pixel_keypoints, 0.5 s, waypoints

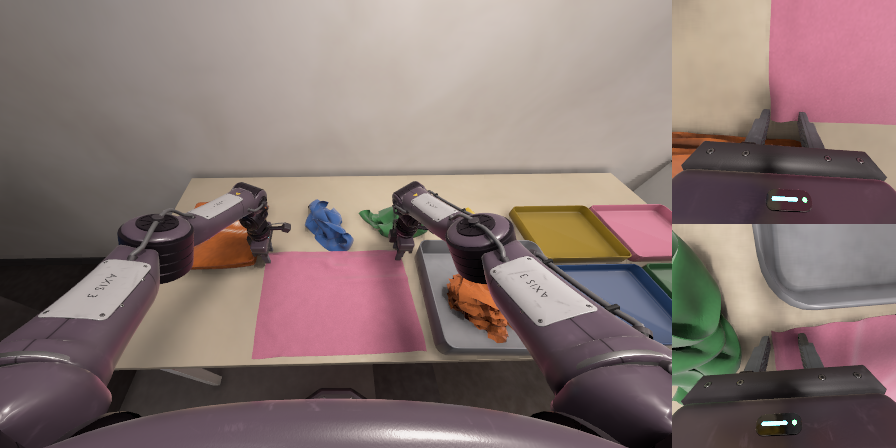R 222 100 872, 0 64 77, 0 77 -64, 40. L -241 110 862, 0 64 77, 0 77 -64, 40. Base. Head 0 50. Camera 754, 0 -64 -77

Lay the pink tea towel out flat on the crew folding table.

R569501473559522477563543476 L422505473429548475432527476 B500500500
